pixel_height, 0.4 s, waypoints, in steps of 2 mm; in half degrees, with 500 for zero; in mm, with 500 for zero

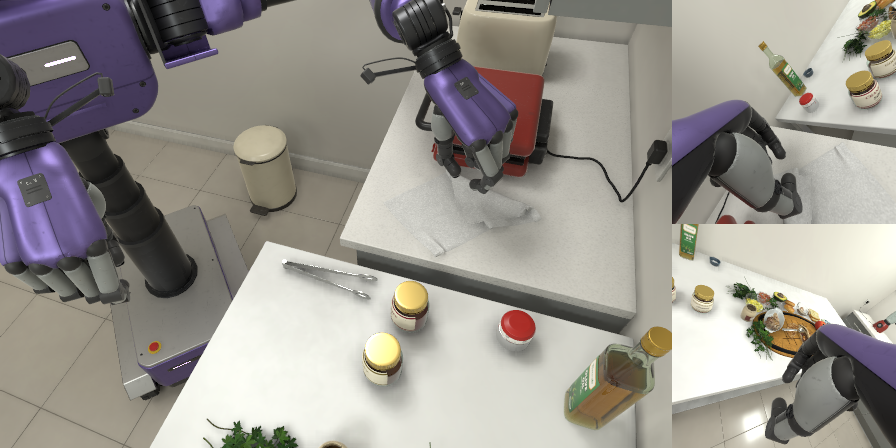R -411 624 413, 0 100 0, 42 0 -91, 18, tips 29 51 196, 29 114 198, 11 76 130, -18 70 116, -37 68 105. L 226 724 688, 13 99 -9, -54 15 83, 16, tips 29 -52 196, 29 -113 198, 11 -76 129, -17 -70 116, -37 -69 104. Camera 1754, -6 78 63, 100 7 0

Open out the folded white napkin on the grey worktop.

R119275565500500500501t500500500i500500500m500500500r500501500l501500500 L419182499510554509500t500500500i500501500m500499500r500500500l500500500
